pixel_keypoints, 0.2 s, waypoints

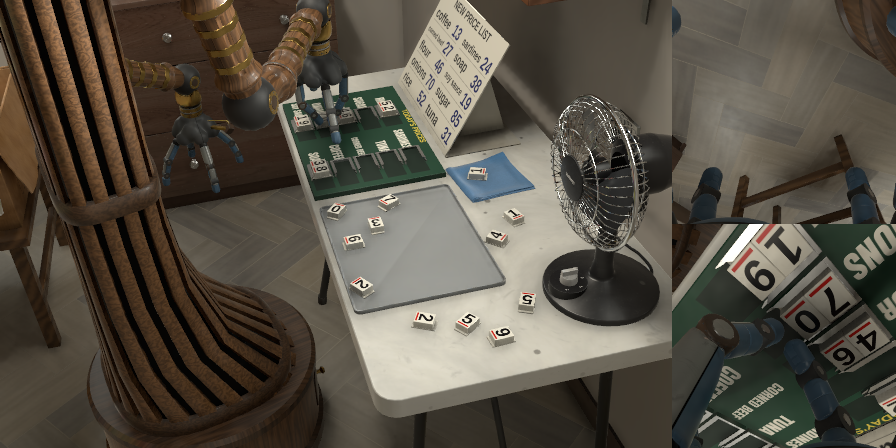R -28 -269 2057, 8 81 59, 97 -19 12, 7, tips 0 -14 179, 145 0 159, 0 13 179, -146 0 157. L -380 -157 2334, 8 81 58, 44 50 -75, 195, tips 0 110 179, 110 0 179, 0 -110 179, -110 0 179. Base. Camera 1774, -8 -81 -58

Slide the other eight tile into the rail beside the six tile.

R485276495480343495497339496t500489500i501500499m500511500r500500500 L360362500380443500356393500
